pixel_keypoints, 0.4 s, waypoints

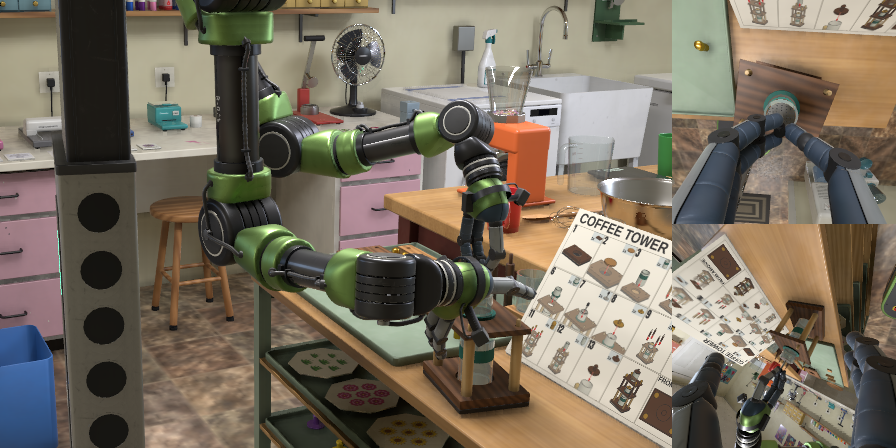R 204 133 1371, 38 42 83, -85 52 12, 126, tips 0 -75 146, 12 74 147, -12 74 147. L 239 73 1602, -2 96 29, 42 27 -87, 1, tips 0 9 145, 12 -10 147, -12 -9 146. Base. Camera 725, 2 -96 -27

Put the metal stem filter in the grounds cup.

R620593500688601500599679500 L648463501646570502641565499t500495498i500505498m500503499
